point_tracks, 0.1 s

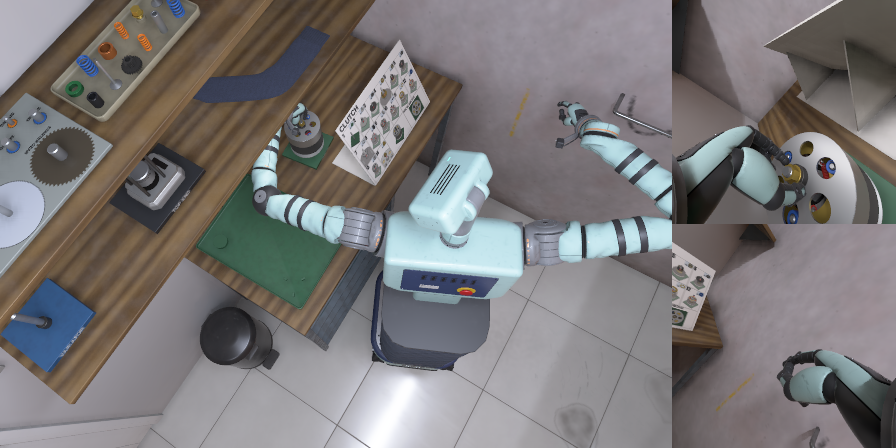R 661 -295 1322, 9 9 99, 1 -100 9, 0, tips 28 65 80, 24 92 102, 4 34 54. L -122 -359 1610, 8 34 94, -52 82 -25, 17, tips 13 -19 104, 13 -60 105, 6 -37 60. Base. Camera 2351, -8 -35 -93
0: (581.9, 106.5, 1.203)
1: (563.6, 124.3, 1.321)
2: (563.4, 117.5, 1.323)
3: (0.028, 0.065, 0.080)
4: (0.024, 0.092, 0.102)
5: (0.004, 0.034, 0.054)
10: (294.6, 101.0, 1.498)
11: (297.4, 125.2, 1.606)
12: (303.1, 117.2, 1.615)
13: (0.013, -0.019, 0.104)
14: (0.013, -0.060, 0.105)
15: (0.006, -0.037, 0.060)
base: (0.000, 0.000, 0.000)

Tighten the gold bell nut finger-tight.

0: (582.0, 106.6, 1.203)
1: (563.7, 124.3, 1.321)
2: (563.5, 117.6, 1.323)
3: (0.028, 0.065, 0.079)
4: (0.024, 0.091, 0.102)
10: (294.2, 99.9, 1.492)
11: (297.2, 124.2, 1.600)
12: (302.7, 116.4, 1.609)
13: (0.013, -0.020, 0.104)
14: (0.012, -0.059, 0.105)
15: (0.005, -0.037, 0.062)
